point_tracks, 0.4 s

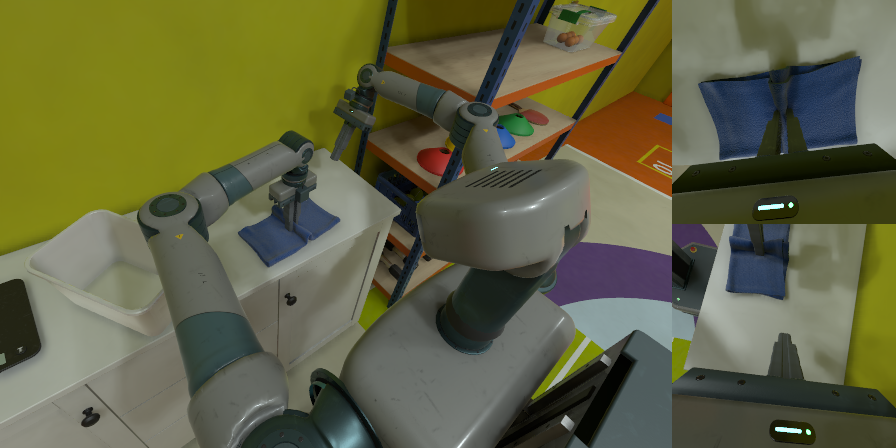R -2 -221 1126, -42 82 39, -68 -57 46, 0. L -130 2 1007, -13 70 70, 68 -45 58, 10. Camera 739, 13 -71 -70
0: (350.5, 120.9, 1.079)
1: (336.4, 156.8, 1.121)
2: (332.2, 153.9, 1.131)
10: (292.1, 192.3, 0.923)
11: (294.3, 221.4, 1.015)
12: (286.5, 226.0, 0.998)

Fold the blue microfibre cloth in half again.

0: (350.4, 120.9, 1.079)
1: (336.4, 156.8, 1.122)
2: (332.2, 153.9, 1.131)
10: (293.0, 191.5, 0.923)
11: (294.3, 221.1, 1.014)
12: (288.0, 224.8, 1.000)
